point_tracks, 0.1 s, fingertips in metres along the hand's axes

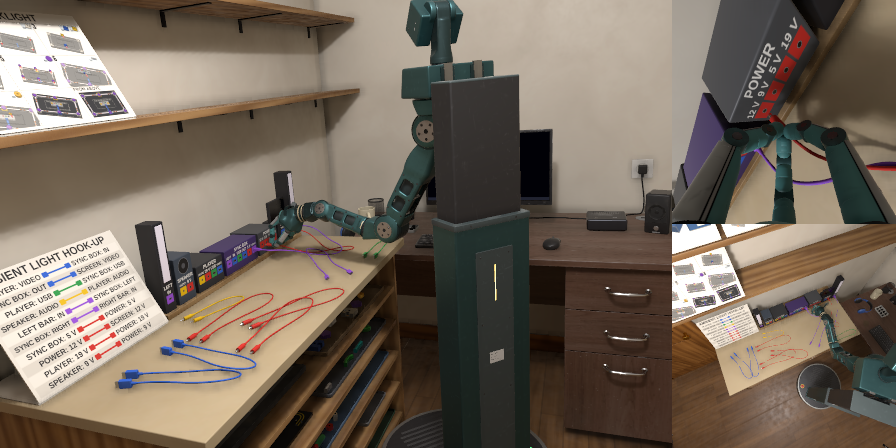R -222 66 2023, -57 69 46, 72 68 -13, 1, tips 0 -9 152, 7 4 149, -7 4 149. Base. Camera 1426, -9 -96 -25
0: (291.2, 218.4, 1.968)
1: (271.6, 239.3, 2.024)
2: (275.7, 243.3, 2.021)
3 thumb: (0.000, -0.009, 0.152)
4 index: (0.007, 0.004, 0.149)
5 middle: (-0.007, 0.004, 0.149)
base: (0.000, 0.000, 0.000)

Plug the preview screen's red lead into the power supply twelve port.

0: (291.4, 218.4, 1.967)
1: (271.8, 239.3, 2.024)
2: (275.8, 243.2, 2.021)
3 thumb: (0.000, -0.004, 0.150)
4 index: (-0.007, -0.004, 0.138)
5 middle: (0.007, -0.004, 0.138)
